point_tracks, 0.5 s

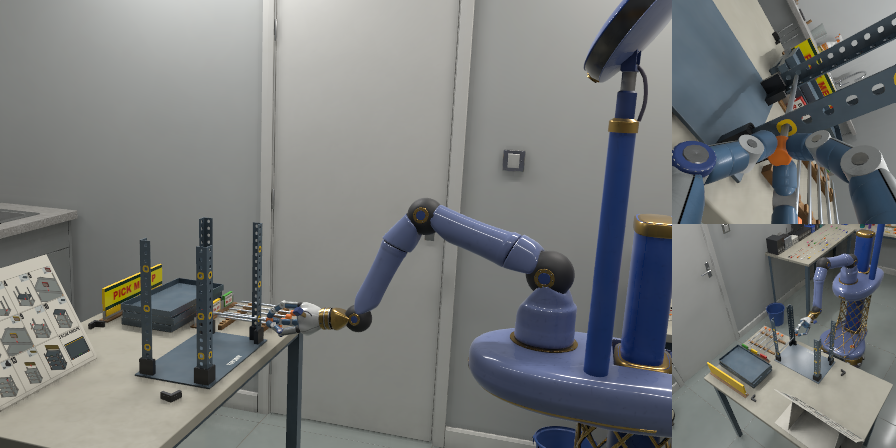R -177 265 1974, -94 6 34, 22 -65 73, 10, tips 0 -14 146, 8 5 146, -12 8 146. Base. Camera 738, 3 -98 -20
0: (311.5, 317.9, 1.934)
1: (269.8, 322.5, 1.963)
2: (272.9, 314.4, 1.985)
3: (0.000, -0.014, 0.146)
4: (0.008, 0.005, 0.146)
5: (-0.012, 0.008, 0.146)
base: (0.000, 0.000, 0.000)

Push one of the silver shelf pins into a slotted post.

0: (305.1, 316.9, 1.939)
1: (263.4, 322.1, 1.967)
2: (267.0, 313.0, 1.992)
3: (0.000, 0.011, 0.131)
4: (-0.014, -0.007, 0.132)
5: (0.018, -0.016, 0.117)
